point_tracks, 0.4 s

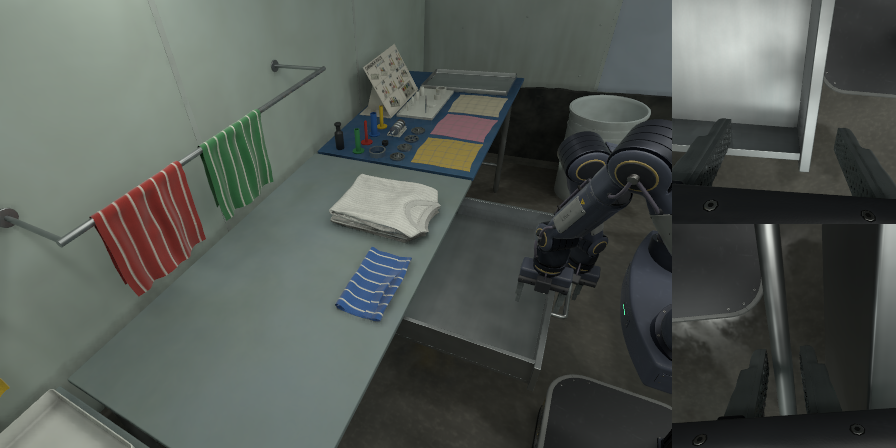R 722 217 1275, 9 78 62, -87 -24 43, 24. L 518 200 1056, 10 78 61, 87 23 -44, 80. Base. Camera 1772, -11 -78 -61
0: (577.9, 265.1, 1.200)
1: (575.1, 295.0, 1.265)
2: (559.4, 290.5, 1.284)
10: (546.4, 267.1, 0.983)
11: (557.7, 306.7, 1.034)
12: (515.7, 294.5, 1.078)
base: (0.000, 0.000, 0.000)

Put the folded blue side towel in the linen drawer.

0: (579.4, 261.6, 1.191)
1: (576.6, 291.8, 1.256)
2: (560.8, 287.4, 1.275)
10: (546.3, 266.9, 0.983)
11: (557.6, 306.6, 1.035)
12: (515.6, 294.3, 1.078)
